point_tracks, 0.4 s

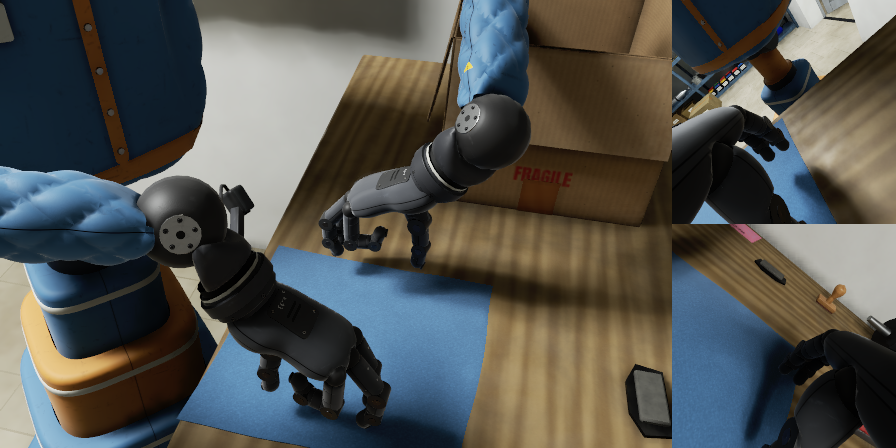R -17 159 621, 0 78 63, 95 19 -24, 81, tips 17 -2 124, 28 95 125, 6 95 124, -13 40 66. L 51 29 788, -3 77 63, 95 21 -22, 80, tips 17 2 123, 28 -95 124, 6 -95 124, -13 -40 67. Camera 560, 0 -78 -63
0: (315.0, 301.6, 0.546)
1: (268.3, 377.5, 0.633)
2: (368.8, 404.4, 0.609)
3: (0.017, -0.002, 0.124)
4: (0.028, 0.095, 0.125)
5: (0.006, 0.095, 0.124)
6: (-0.013, 0.040, 0.066)
10: (384.6, 164.4, 0.712)
11: (418.0, 256.6, 0.777)
12: (337.8, 238.3, 0.799)
13: (0.017, 0.002, 0.123)
14: (0.028, -0.095, 0.124)
15: (0.006, -0.095, 0.124)
16: (-0.013, -0.040, 0.067)

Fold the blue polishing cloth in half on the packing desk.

0: (315.9, 323.4, 0.558)
1: (269.6, 396.1, 0.645)
2: (368.4, 422.3, 0.621)
4: (0.028, 0.095, 0.124)
5: (0.006, 0.094, 0.125)
10: (382.9, 182.4, 0.722)
11: (416.9, 271.6, 0.787)
12: (337.3, 253.9, 0.809)
14: (0.028, -0.095, 0.125)
15: (0.006, -0.095, 0.125)
